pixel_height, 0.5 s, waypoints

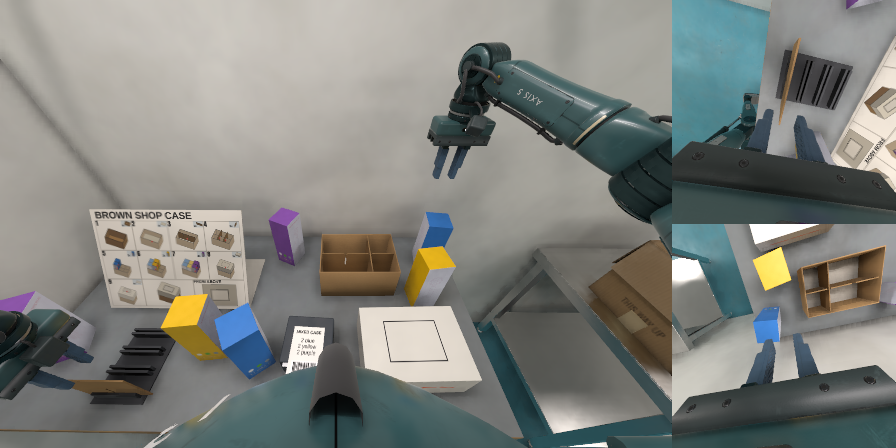R 257 263 475, 0 100 -1, -100 0 -1, 26. L -472 465 123, 0 100 -1, 2 1 100, 30. Base. Head 0 42. Camera 647, 0 67 74, 100 0 0

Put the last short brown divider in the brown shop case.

R444172384500500500500 L101381104500499500500 B500500500 E501500
